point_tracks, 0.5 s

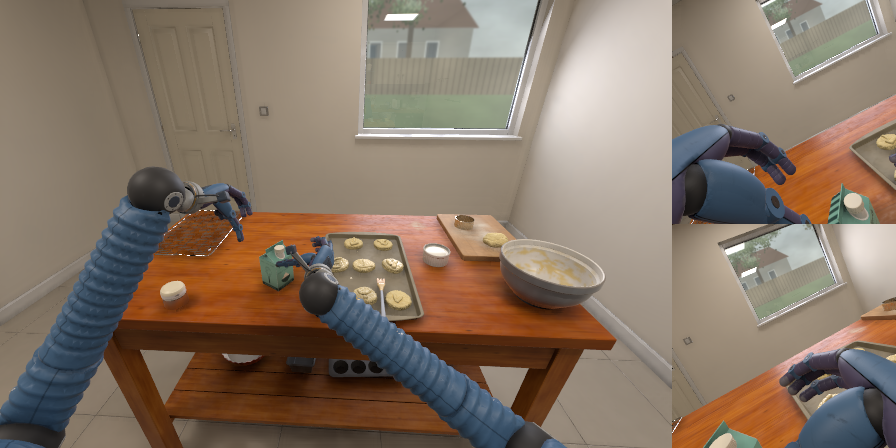R -107 81 797, -65 -3 76, 69 -42 58, 112, tips 15 -22 141, 23 105 142, 6 105 142, -11 106 138. L -236 0 710, 33 63 70, 5 73 -68, 69, tips 15 1 143, 24 -84 143, 6 -84 142, -9 -31 70. Camera 566, 0 -90 -44
0: (323.7, 257.1, 0.706)
1: (278.2, 263.6, 0.758)
2: (314.4, 241.0, 0.836)
3: (0.015, -0.022, 0.141)
4: (0.023, 0.105, 0.142)
5: (0.006, 0.105, 0.142)
6: (-0.011, 0.106, 0.138)
10: (211.0, 188.7, 0.625)
11: (238.2, 236.4, 0.680)
12: (244.4, 210.4, 0.740)
13: (0.015, 0.001, 0.143)
14: (0.024, -0.084, 0.143)
15: (0.006, -0.084, 0.142)
16: (-0.009, -0.031, 0.070)

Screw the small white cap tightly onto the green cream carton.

0: (336.4, 244.0, 0.669)
1: (287.5, 252.0, 0.721)
2: (324.7, 229.3, 0.798)
3: (0.015, -0.023, 0.140)
10: (204.5, 189.2, 0.612)
11: (235.3, 236.0, 0.670)
12: (239.0, 209.3, 0.729)
